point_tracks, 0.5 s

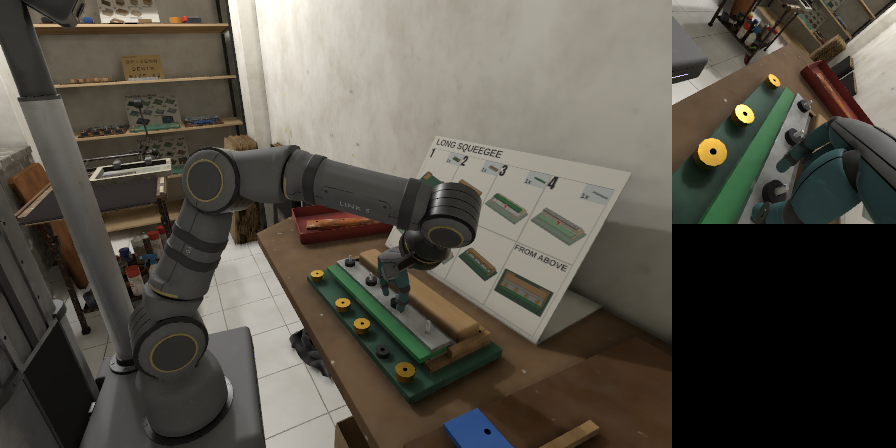R 95 123 592, 4 91 42, -37 -38 85, 22, tips 13 15 104, 13 62 106, 6 38 56. Base. Camera 1280, -5 -91 -40
0: (393.9, 232.0, 0.541)
1: (398.3, 303.5, 0.574)
2: (385.6, 289.5, 0.610)
3: (0.013, 0.015, 0.104)
4: (0.013, 0.062, 0.106)
5: (0.006, 0.038, 0.056)
base: (0.000, 0.000, 0.000)

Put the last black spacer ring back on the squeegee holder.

0: (383.1, 272.8, 0.492)
1: (388.6, 348.1, 0.525)
2: (375.3, 330.5, 0.560)
3: (0.013, 0.016, 0.104)
4: (0.013, 0.063, 0.106)
5: (0.005, 0.037, 0.063)
